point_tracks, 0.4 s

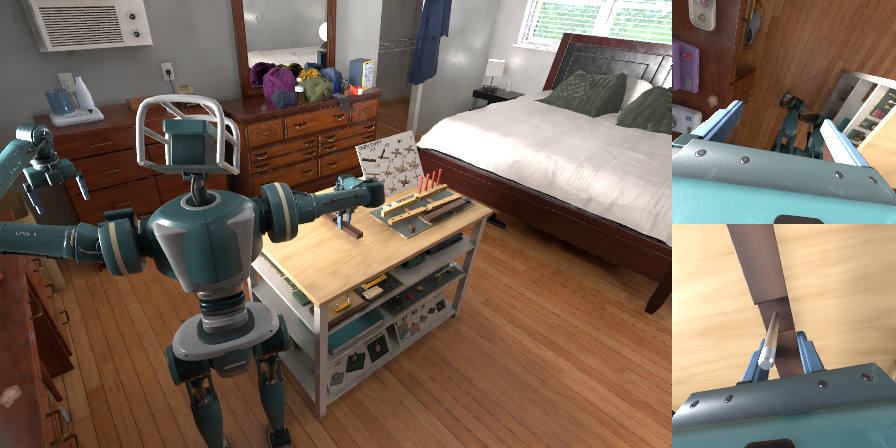R 36 2 1665, -3 83 55, 75 -35 57, 36. L -820 -65 1133, -2 83 55, 70 -38 60, 110. Base. Camera 978, 3 -83 -55
0: (344.3, 199.9, 1.599)
1: (338.4, 225.6, 1.650)
2: (347.7, 221.2, 1.681)
10: (46.8, 164.6, 1.067)
11: (86.4, 194.1, 1.172)
12: (37.2, 209.0, 1.094)
base: (0.000, 0.000, 0.000)

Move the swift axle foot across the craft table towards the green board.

0: (354.5, 204.4, 1.573)
1: (350.9, 228.6, 1.636)
2: (355.0, 227.6, 1.643)
10: (46.7, 164.7, 1.067)
11: (86.3, 194.1, 1.172)
12: (37.1, 209.0, 1.094)
